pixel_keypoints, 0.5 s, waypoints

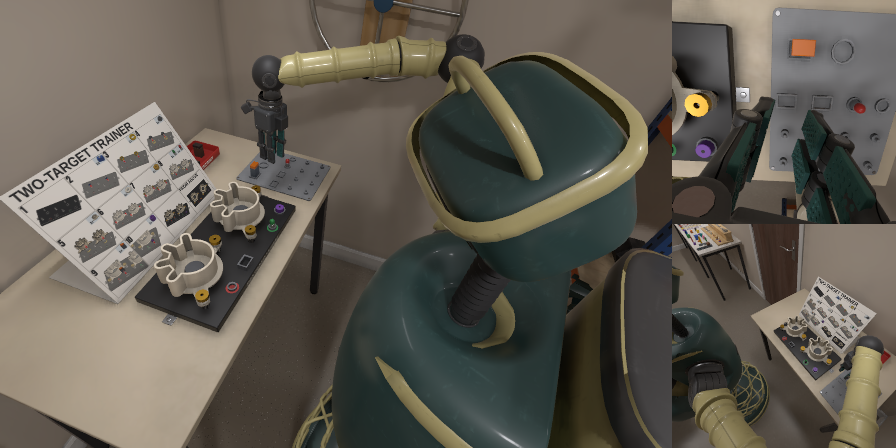R -190 -213 1050, -10 71 70, 53 -56 64, 30. Base. Camera 737, 9 -70 -70

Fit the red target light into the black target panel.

R448328583445386576452374576 B500500500
